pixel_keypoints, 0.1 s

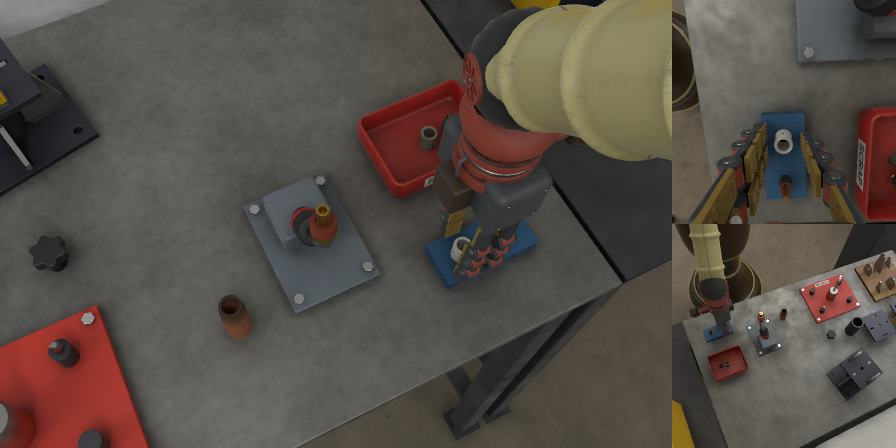R 131 18 734, 1 44 90, -44 -81 40, 36. Camera 714, -1 -44 -90

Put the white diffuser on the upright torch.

R647445506639560507614499504
